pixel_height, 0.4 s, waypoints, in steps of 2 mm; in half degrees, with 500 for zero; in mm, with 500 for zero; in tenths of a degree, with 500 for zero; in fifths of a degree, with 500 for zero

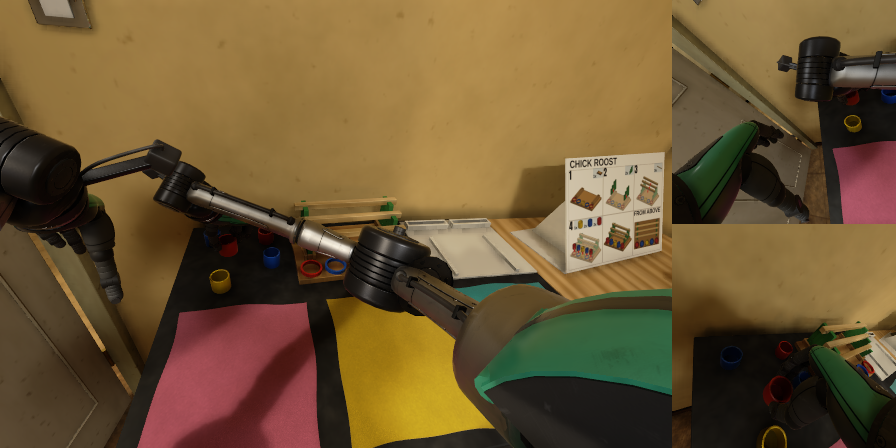R -203 417 516, -14 99 9, 54 0 84, 33, tips 16 21 124, 23 69 126, 7 69 125, -10 43 56, -22 42 51. L -280 294 294, 0 100 0, 61 0 -79, 96, tips 15 12 123, 21 -106 124, 4 -106 125, -13 -107 122, -28 -104 102. Base. Head -38 28. Camera 1300, 5 56 82, 100 -9 0

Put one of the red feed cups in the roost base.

R258246441499511500486t501513498i500493498m500496499r500500500l500500500 L107265503500500500500 B500500500
